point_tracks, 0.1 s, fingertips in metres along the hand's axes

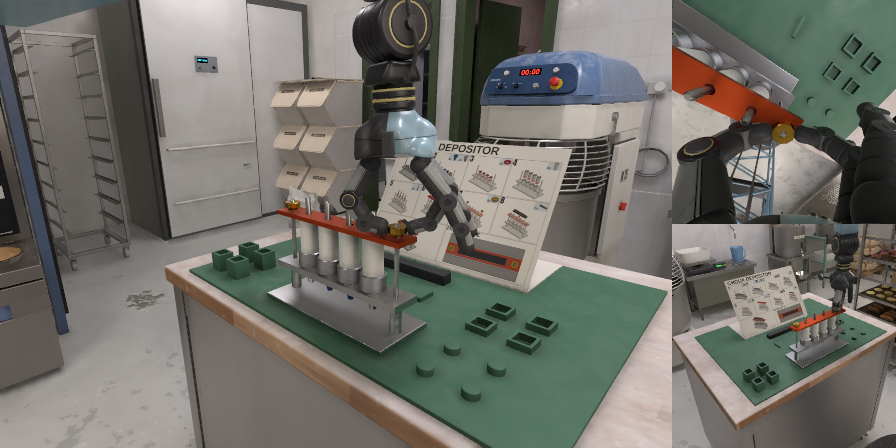R 93 12 624, 7 96 27, 96 1 -29, 25, tips 0 -26 157, 30 102 173, 0 22 159, -30 97 175. Camera 1277, -2 -96 -28
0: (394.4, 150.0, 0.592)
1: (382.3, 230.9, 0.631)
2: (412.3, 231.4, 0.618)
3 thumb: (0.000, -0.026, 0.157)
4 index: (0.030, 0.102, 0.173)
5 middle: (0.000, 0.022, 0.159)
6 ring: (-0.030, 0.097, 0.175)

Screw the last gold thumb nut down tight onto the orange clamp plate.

0: (394.8, 150.0, 0.593)
1: (382.2, 230.6, 0.633)
2: (413.0, 231.4, 0.618)
4 index: (0.030, 0.104, 0.172)
5 middle: (0.000, 0.023, 0.159)
6 ring: (-0.030, 0.101, 0.173)
